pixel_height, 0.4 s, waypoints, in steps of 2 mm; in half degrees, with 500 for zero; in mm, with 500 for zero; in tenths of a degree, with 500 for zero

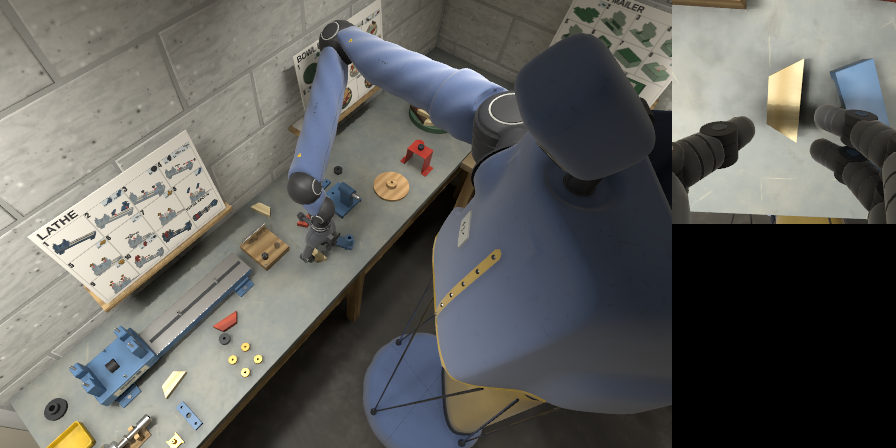R -58 1193 653, -6 100 6, 66 0 75, 46, tips 0 -35 177, 15 34 179, -15 33 178. Base. Camera 2106, 0 84 54, 100 0 0

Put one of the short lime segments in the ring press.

R319255437500500500499t500501500i500500500m500500500 B500500500
